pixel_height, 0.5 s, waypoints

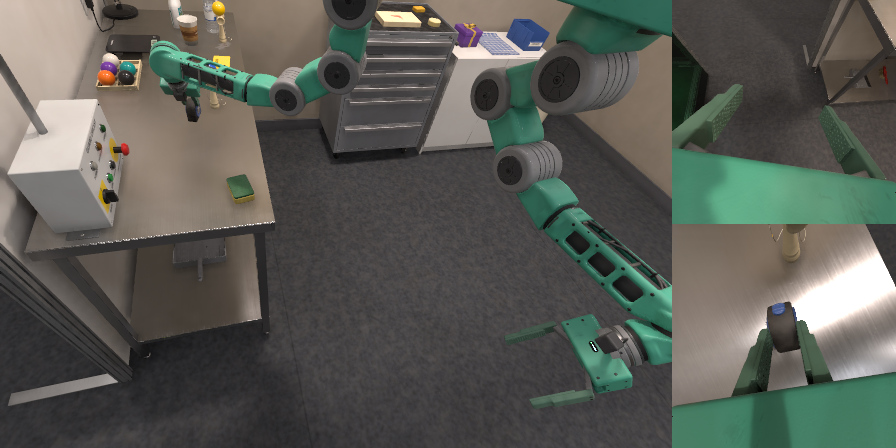R -423 726 1106, -1 87 50, 100 -1 3, 31. L 417 598 196, -79 60 -8, 0 13 99, 104. Base. Camera 831, 10 76 64, 99 -12 0

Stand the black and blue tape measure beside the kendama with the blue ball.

R190092083500503501469 L523368234500500500500 B500500500
